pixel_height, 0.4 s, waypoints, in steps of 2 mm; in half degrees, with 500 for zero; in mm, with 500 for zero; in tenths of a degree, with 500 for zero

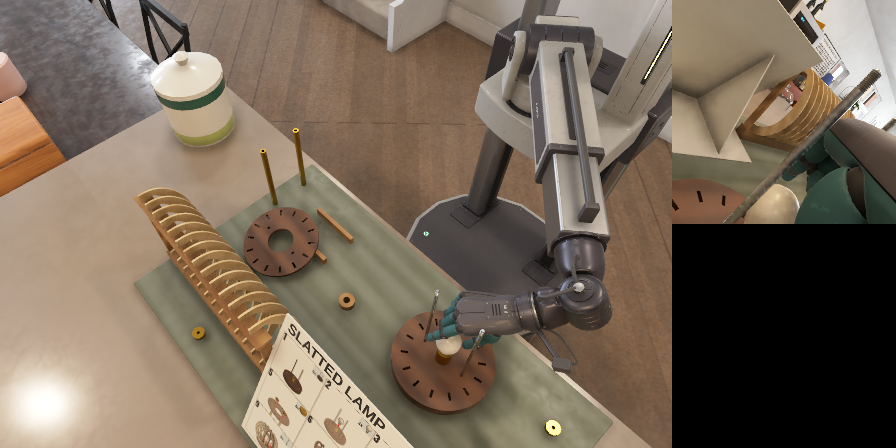R 162 839 340, -42 91 4, -91 -42 5, 34, tips 15 10 122, 16 84 123, 6 35 81, -8 30 75, -18 31 66. Base. Camera 1889, -4 81 58, 100 5 0

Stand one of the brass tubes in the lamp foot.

R450338526t501501500i500500500m500502505r499501503l500501504 B500500500
